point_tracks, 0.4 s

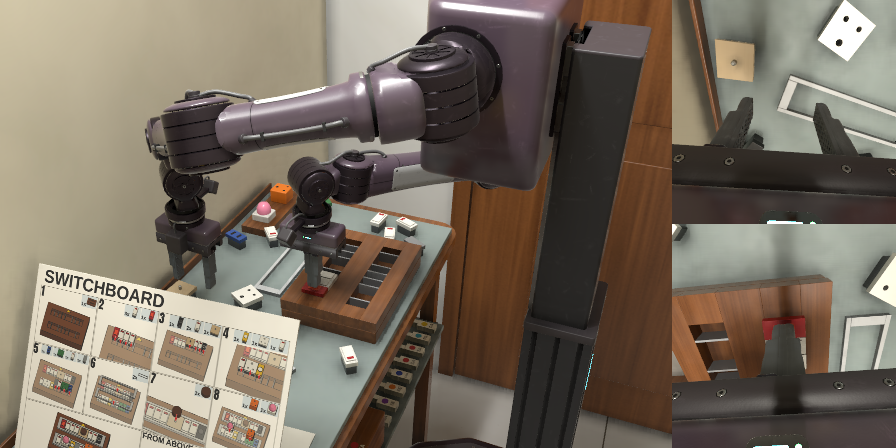R -41 102 1405, 1 85 53, -92 -20 34, 0. L -260 95 1389, 1 85 53, 89 23 -38, 60. Base. Camera 935, -1 -85 -53
0: (311.4, 223.2, 1.341)
1: (318.0, 279.2, 1.402)
2: (308.2, 276.8, 1.408)
10: (186.0, 219.4, 1.325)
11: (211.5, 280.8, 1.373)
12: (175.6, 269.6, 1.404)
base: (0.000, 0.000, 0.000)

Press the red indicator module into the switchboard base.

0: (311.2, 226.9, 1.346)
1: (318.4, 282.4, 1.407)
2: (308.4, 279.9, 1.414)
10: (186.0, 219.5, 1.325)
11: (211.5, 280.8, 1.373)
12: (175.6, 269.6, 1.404)
